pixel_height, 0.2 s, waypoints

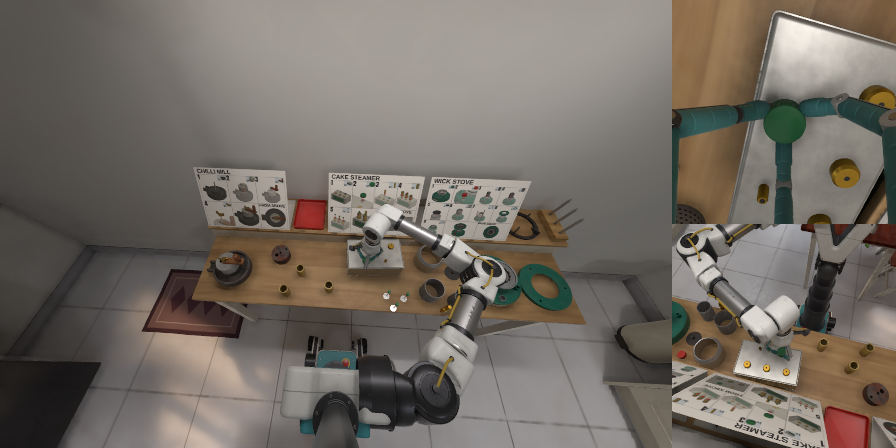R 136 961 412, -1 100 0, 26 0 97, 30, tips 0 -20 198, 18 11 198, -19 11 199. Base. Camera 1079, 0 84 54, 100 0 0

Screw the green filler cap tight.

R365260116500528500486t500515495i477489492m524485491 B500500500
